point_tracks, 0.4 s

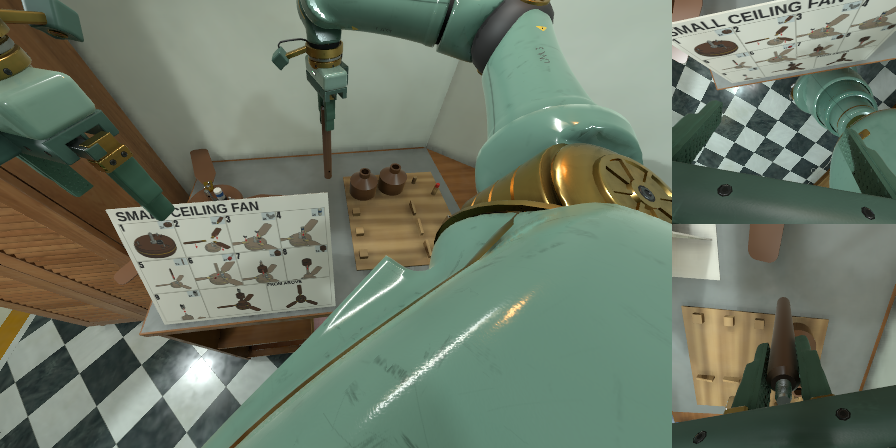R -22 -244 533, 0 58 82, -40 -75 53, 23. L -247 -32 251, 0 58 81, 96 24 -17, 110. Base. Head -46 54. Camera 1394, 0 -58 -81
0: (323.9, 61.7, 0.435)
1: (329.4, 125.1, 0.521)
2: (322.6, 116.1, 0.544)
10: (-25.2, 74.2, 0.154)
11: (162.3, 207.4, 0.240)
12: (70.7, 182.1, 0.262)
base: (0.000, 0.000, 0.000)
head: (-0.800, 0.950)

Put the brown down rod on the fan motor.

0: (296.2, 63.8, 0.422)
1: (304.9, 125.9, 0.514)
2: (301.6, 121.6, 0.525)
10: (-26.0, 74.2, 0.153)
11: (162.2, 207.5, 0.240)
12: (70.5, 182.2, 0.262)
